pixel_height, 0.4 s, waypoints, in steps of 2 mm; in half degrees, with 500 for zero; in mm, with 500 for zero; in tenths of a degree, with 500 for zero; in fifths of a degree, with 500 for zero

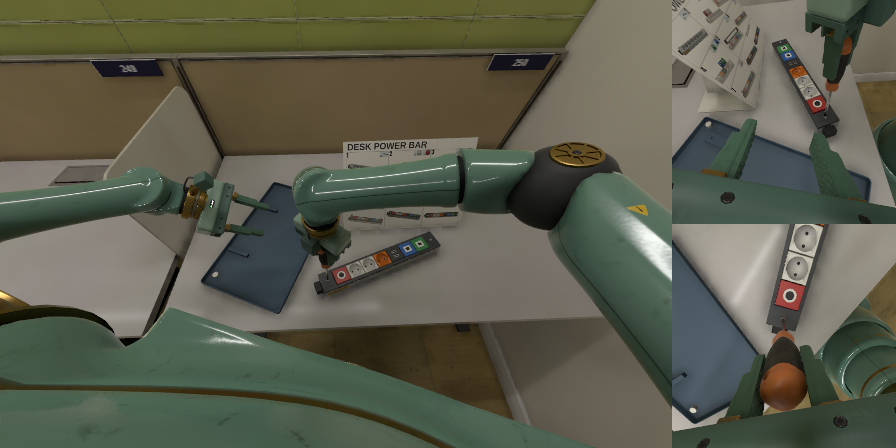R -26 468 246, 1 100 0, 78 0 -63, 33. L -179 427 318, 81 57 12, -7 30 -95, 55. Base. Head 16 54. Camera 1425, 0 81 58, 100 0 0

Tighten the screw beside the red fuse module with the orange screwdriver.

R324253482500451500490 L259219499500500500500 B500500500
